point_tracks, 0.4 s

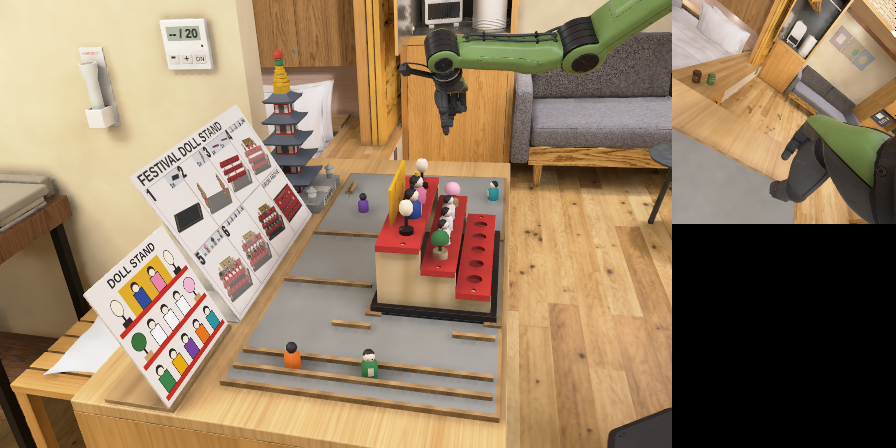R 264 -232 1393, 12 88 45, 36 -46 81, 21, tips 15 22 125, 15 72 125, 6 43 74, -10 40 66. Base. Camera 592, -7 -89 -45
0: (445.3, 73.4, 1.339)
1: (445.6, 127.1, 1.376)
2: (449.1, 121.5, 1.409)
3: (0.015, 0.022, 0.125)
4: (0.015, 0.072, 0.125)
5: (0.006, 0.043, 0.074)
6: (-0.010, 0.040, 0.066)
base: (0.000, 0.000, 0.000)

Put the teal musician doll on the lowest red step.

0: (451.0, 109.6, 1.349)
1: (465.2, 161.0, 1.360)
2: (471.3, 155.4, 1.391)
3: (0.015, 0.021, 0.125)
6: (-0.010, 0.040, 0.065)
